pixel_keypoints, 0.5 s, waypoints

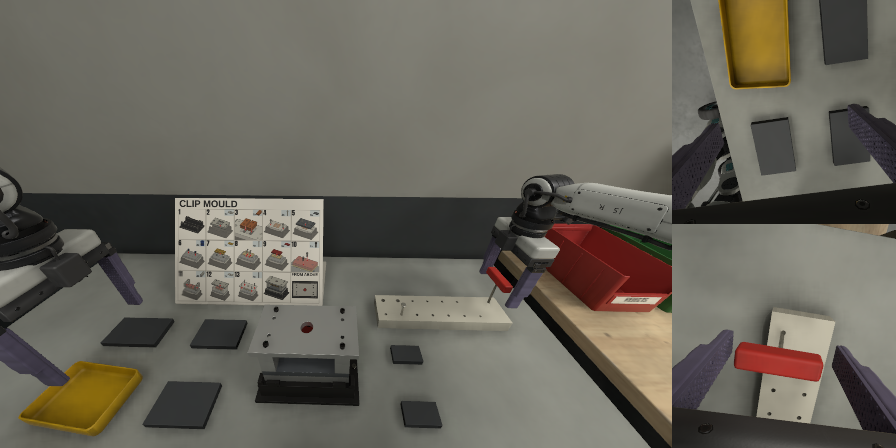R 414 156 573, 0 86 51, -1 51 -86, 102. L -397 182 376, 0 86 52, 3 -52 86, 128. Base. Camera 528, 0 -86 -51

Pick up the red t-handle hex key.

R678536505650575477669611537 L218582500
